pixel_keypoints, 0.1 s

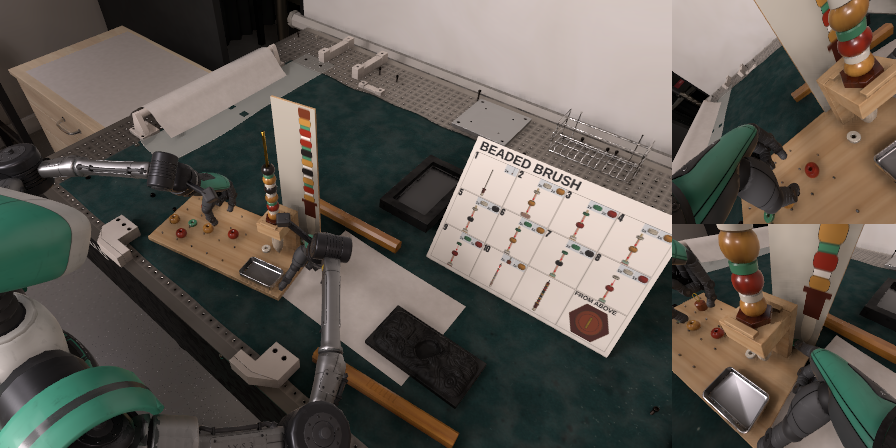R -98 100 1114, -53 62 58, 25 -54 81, 89, tips 15 -12 123, 24 139 102, 6 43 74, -10 40 66, -21 39 59. L -266 -24 1166, 1 69 72, -56 60 -57, 23, tips 15 -21 124, 15 -73 125, 6 -44 75, -10 -41 66, -22 -39 60. Base. Camera 1706, -1 -70 -72

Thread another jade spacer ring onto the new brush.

R482515504446587502463541506t500500500i500503496m500500500r500500500l500500500 L377425500379493498393475502t500500500i500500500m500501500l500501499 B500500500
